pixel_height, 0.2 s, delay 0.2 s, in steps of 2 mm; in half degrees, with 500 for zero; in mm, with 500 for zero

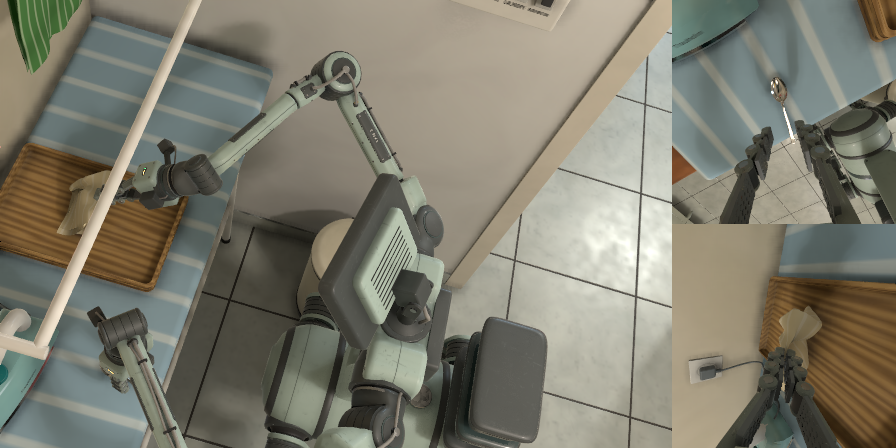R -210 1427 794, -78 62 9, 60 79 -14, 2. L -120 1462 442, 0 100 0, 54 0 84, 35. Camera 2393, 16 87 47, 98 -18 0

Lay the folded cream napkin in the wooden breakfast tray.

R125209466499500495498 L130374466
